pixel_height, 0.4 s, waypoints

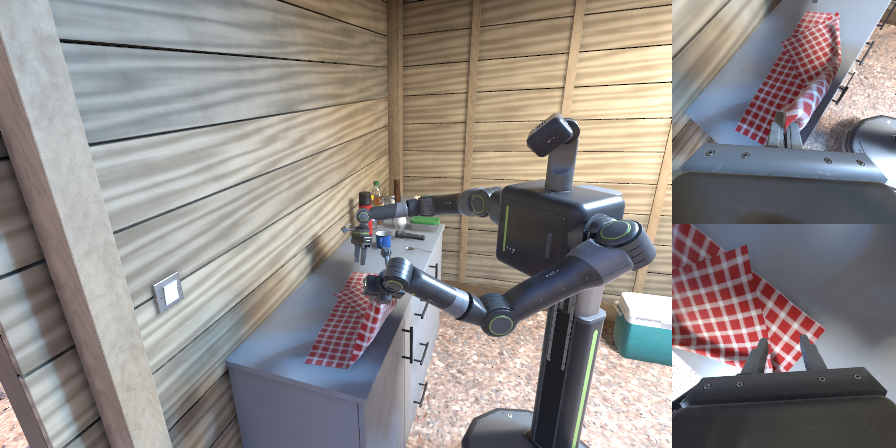R 63 744 1565, -13 97 -21, -43 14 89, 45. L 78 602 1010, -26 71 66, 96 24 12, 2. Camera 830, -2 34 94, 100 6 0

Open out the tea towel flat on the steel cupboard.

R345270077517543475500 L372296228500500500498
